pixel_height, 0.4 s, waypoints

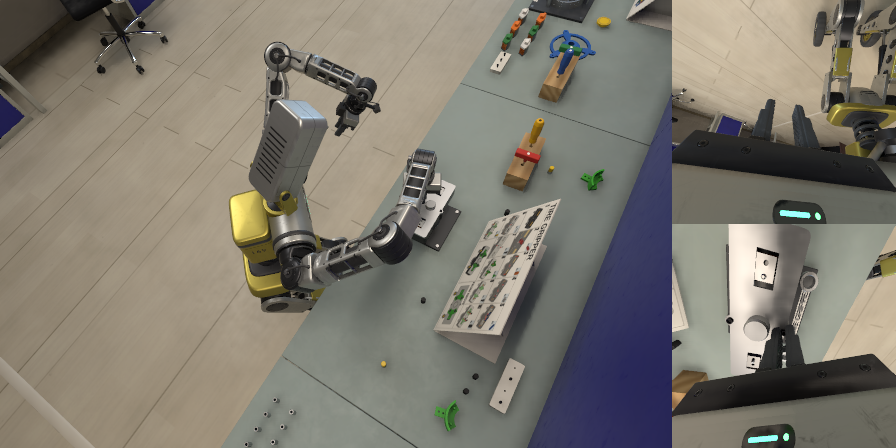R 114 1195 707, 0 100 0, -99 0 12, 7. L -148 1172 1007, -52 85 2, -4 0 -100, 26. Base. Camera 1316, -12 88 47, 99 13 0

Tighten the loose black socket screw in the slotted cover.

R420199120500500500514 L338128144 B500500500
